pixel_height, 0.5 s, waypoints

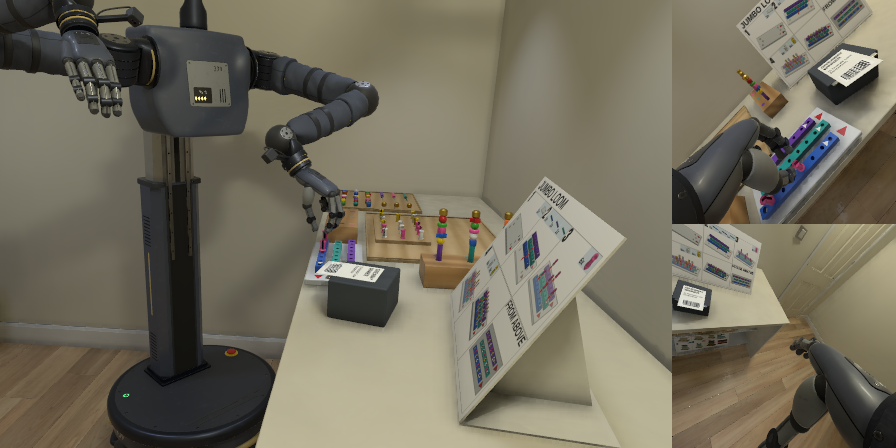R -396 59 881, 0 100 0, 59 0 -81, 96, tips 15 -30 113, 21 123 113, 4 124 114, -13 124 110, -29 118 91. L -20 313 1132, 5 100 -4, -95 6 32, 18, tips 15 -31 124, 24 -64 126, 6 -63 125, -10 -41 65, -22 -39 59. Base. Camera 410, 1 26 97, 100 -4 0

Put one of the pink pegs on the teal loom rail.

R102112351t500500500i500500500m500499500r500500500l500501499 L321222106500500500501t500500500i500500500m500500500r500500500l501500499 B500500500
